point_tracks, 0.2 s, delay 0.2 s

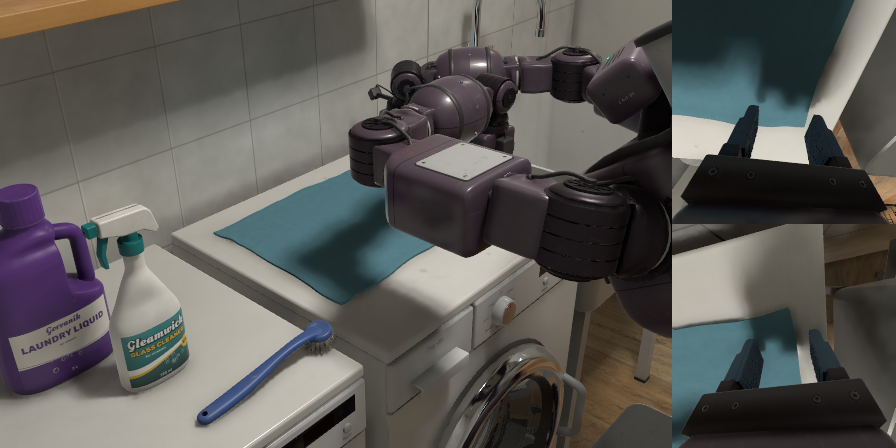R 135 -172 1704, -11 79 60, 71 -36 60, 58. L 304 -95 1497, 3 89 46, 76 -32 56, 58. Camera 1544, -4 -88 -47
0: (402.1, 101.4, 1.632)
1: (382.3, 153.2, 1.680)
2: (404.8, 142.9, 1.727)
10: (489.8, 119.4, 1.441)
11: (498.1, 170.5, 1.519)
12: (473.1, 181.6, 1.475)

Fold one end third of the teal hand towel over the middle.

0: (402.2, 109.8, 1.642)
1: (382.4, 161.0, 1.690)
2: (404.8, 150.6, 1.737)
10: (496.0, 133.8, 1.484)
11: (503.1, 182.0, 1.564)
12: (480.9, 194.2, 1.517)
